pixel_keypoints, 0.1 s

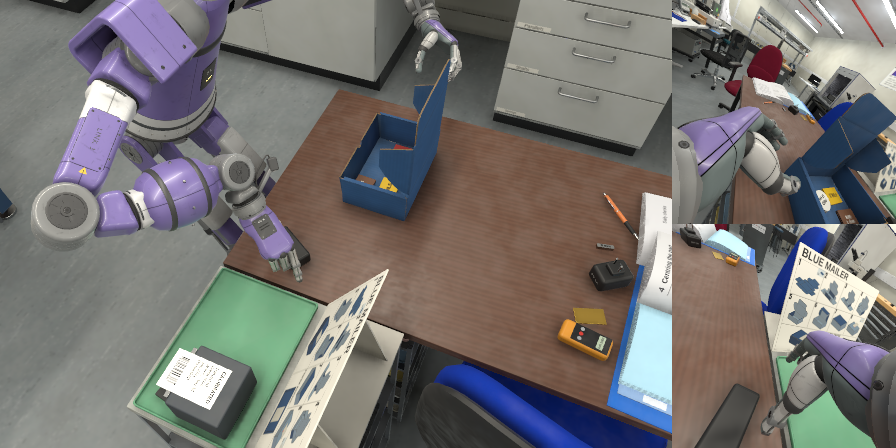R -104 70 1137, 10 52 85, 55 68 -48, 64, tips 15 -7 125, 15 100 125, 6 44 74, -10 40 66. L 238 -375 1362, -35 92 -15, -92 -30 27, 52, tips 15 -14 124, 21 -81 126, 4 -80 125, -12 -81 122. Base. Camera 1771, -4 -60 -80

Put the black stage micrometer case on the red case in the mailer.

R416520496426543495439587494t500500500i500499500m500500500r500500500 L610208500582267499608276501t500500500i500500500m500500500r500500500 B500500500
